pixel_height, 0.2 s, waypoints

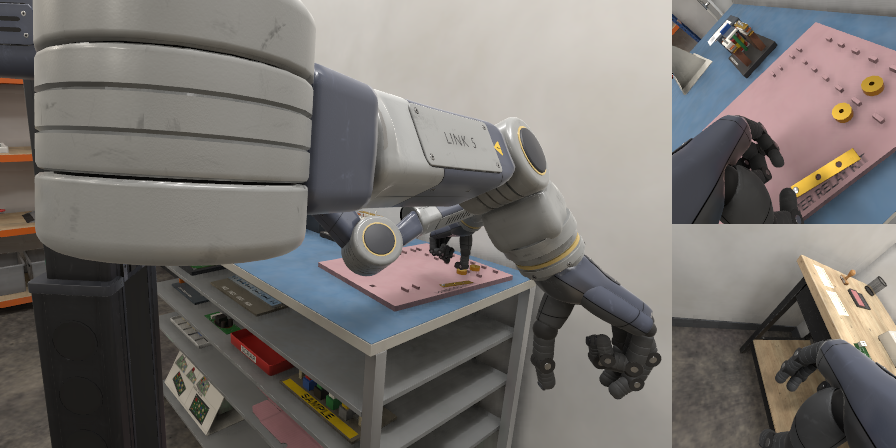R 253 254 410, 0 100 0, 100 0 -3, 49, tips 15 14 125, 24 79 126, 6 78 125, -10 40 66, -21 40 60. L 287 365 1044, 0 100 1, 45 1 -89, 12, tips 17 -27 107, 18 -66 108, 6 -43 74, -10 -40 66, -21 -39 60. Base. Camera 428, 1 25 97, 100 -4 0

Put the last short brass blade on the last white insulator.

R580376175500500500501t500500500m500499500r500500500l499500499 L451269057499499500501t500499500i500500500m500500500r500500500l500500500 B500500500
